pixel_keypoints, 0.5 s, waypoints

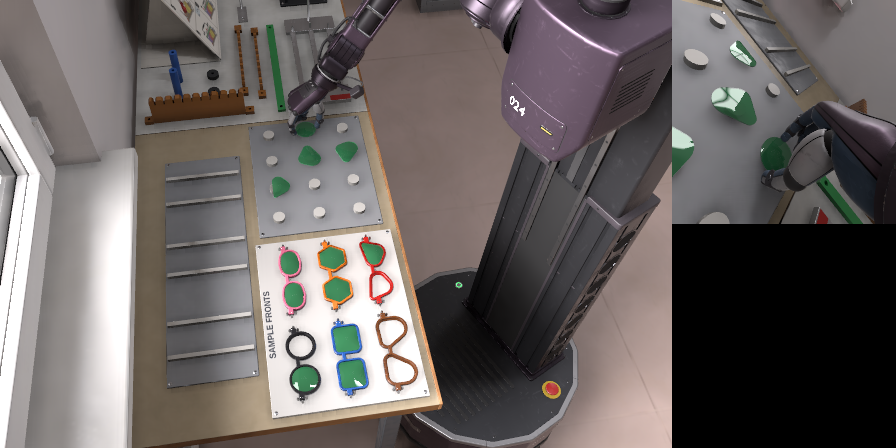R -67 -212 1498, -2 58 81, -92 31 -25, 27, tips 13 11 105, 13 65 105, 6 36 59, -9 34 52, -18 33 47. Base. Camera 1119, 1 -58 -82

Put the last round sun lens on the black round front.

R467297480474355480461361482t500503500i500497500m500500500r500500500l500500501 B500500500
